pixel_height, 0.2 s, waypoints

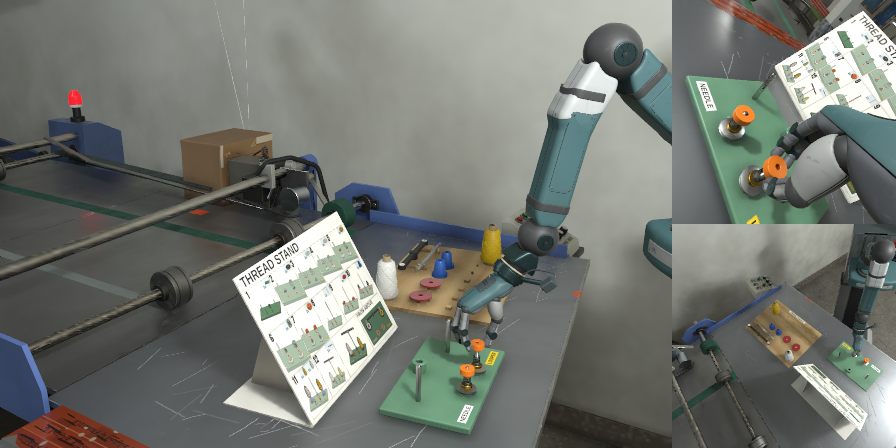R 264 672 1248, 0 100 0, -99 0 -12, 21, tips 14 28 124, 24 65 126, 6 63 125. Base. Camera 757, -1 32 95, 100 2 0

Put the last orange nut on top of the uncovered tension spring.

R476346074500500500485t501508499i499497499m500496498
